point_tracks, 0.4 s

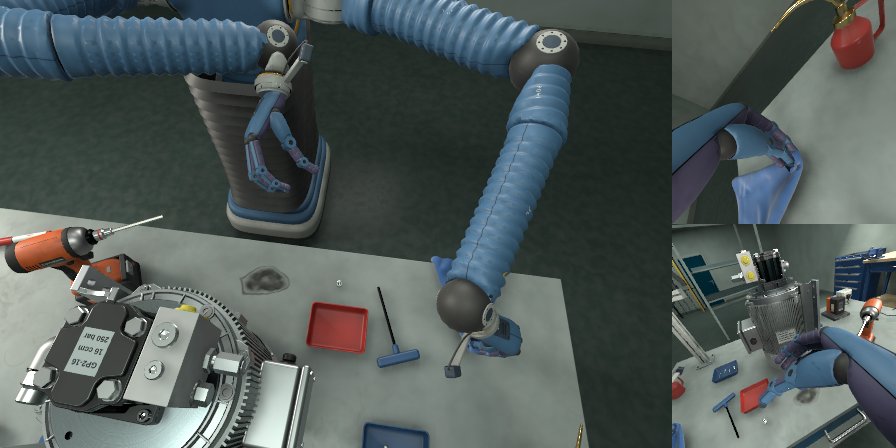R -69 -87 645, 52 82 22, -76 57 -31, 50, tips 15 9 144, 23 74 142, 6 74 142, -10 75 137. L 298 261 748, -1 47 88, -98 -19 8, 0, tips 6 -38 142, 18 -45 143, 7 -50 147, -10 -42 138. Camera 837, 1 -47 -88
0: (258.9, 115.5, 0.619)
1: (312.1, 164.6, 0.656)
2: (281.1, 185.1, 0.634)
3: (0.015, 0.009, 0.144)
4: (0.023, 0.074, 0.142)
5: (0.006, 0.074, 0.142)
6: (-0.010, 0.075, 0.137)
10: (502.0, 337.2, 0.642)
11: (472.7, 346.8, 0.749)
12: (482.4, 348.9, 0.747)
13: (0.006, -0.038, 0.142)
14: (0.018, -0.045, 0.143)
15: (0.007, -0.050, 0.147)
16: (-0.010, -0.042, 0.138)

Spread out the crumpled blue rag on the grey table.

0: (258.8, 115.5, 0.619)
1: (312.1, 164.6, 0.656)
2: (281.1, 185.1, 0.634)
10: (502.0, 337.4, 0.642)
11: (472.7, 347.2, 0.748)
12: (482.4, 349.2, 0.747)
13: (0.018, -0.069, 0.136)
14: (0.018, -0.028, 0.134)
15: (0.005, -0.033, 0.137)
16: (-0.010, -0.043, 0.138)
